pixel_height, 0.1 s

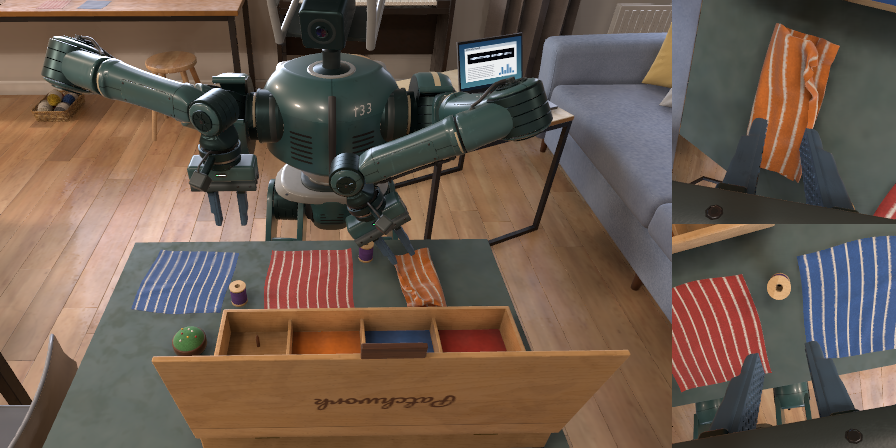R -190 563 734, 0 100 0, -100 0 -2, 35. L 129 659 745, 52 85 -3, -85 51 -12, 28. Base. Camera 746, 0 62 79, 100 0 0

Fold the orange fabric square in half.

R230217182 L406250095496488513500 B500500500
